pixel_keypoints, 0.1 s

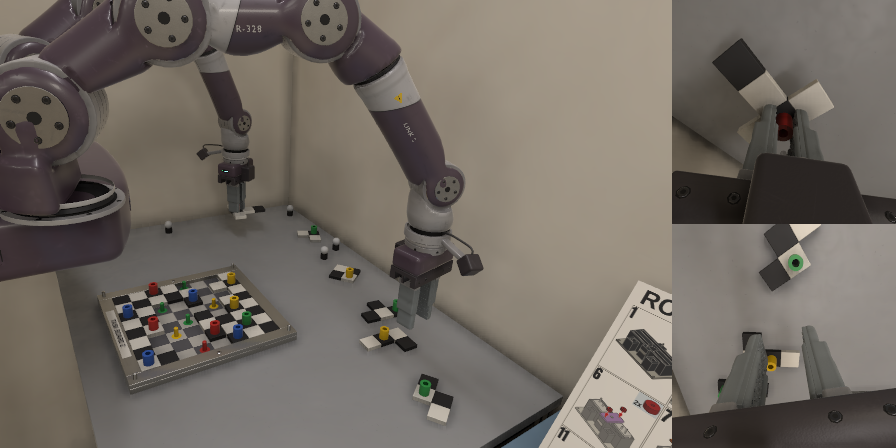R 126 144 757, -7 92 39, -72 22 -66, 34. L -261 -48 1243, -6 92 39, -35 35 -87, 16. Base. Camera 533, 7 -92 -39

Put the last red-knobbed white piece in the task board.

R588532500 L399407464397477470400473460 B500500500
